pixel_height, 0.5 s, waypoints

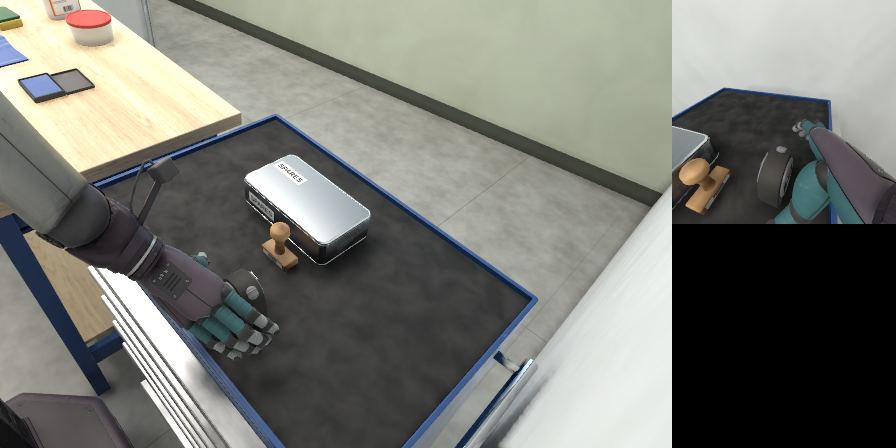R -83 533 376, 44 80 42, 70 0 -72, 96, tips 15 -36 107, 21 130 107, 4 131 108, -12 130 105, -31 125 83. Camera 573, 7 71 70, 99 -10 0

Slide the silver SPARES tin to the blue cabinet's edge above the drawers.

R233263095481481500500t500500501i500500500m500500499r500500500l500500500
